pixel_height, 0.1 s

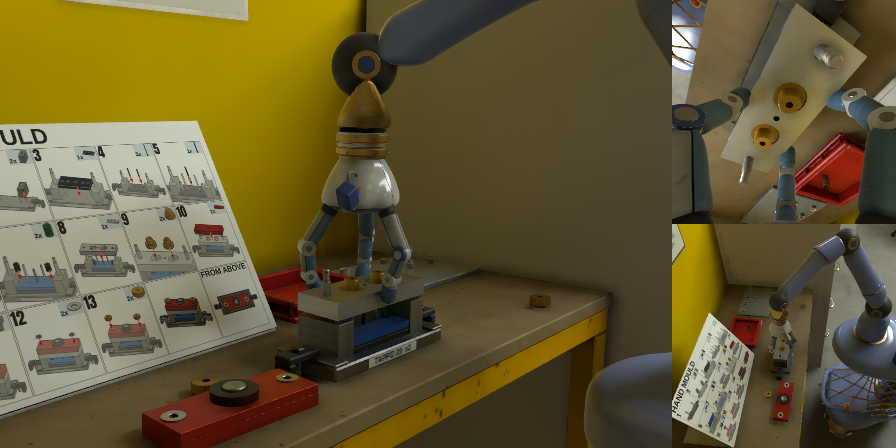R 29 213 867, -1 100 0, -75 -1 66, 76, tips 0 -42 148, 39 28 147, -39 28 146. Base. Camera 295, 0 16 99, 100 -1 0

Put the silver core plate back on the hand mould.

R358285079500500500485t500539485i500478497m497480498 B500500500
